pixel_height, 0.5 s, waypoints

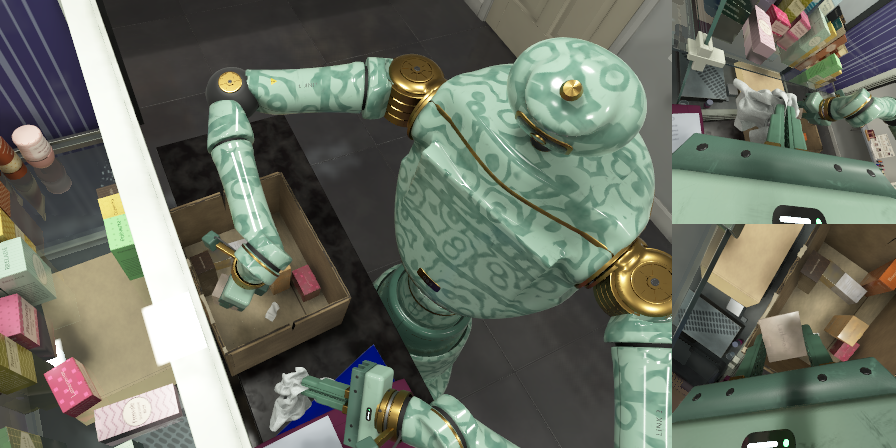R -102 906 361, -32 94 9, 29 0 96, 48. L 48 759 152, -84 42 34, 5 -57 82, 3. Base. Camera 1171, 10 86 50, 99 -11 0

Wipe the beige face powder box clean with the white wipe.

R246300329486403503490 L310385412500500500503 B500500500
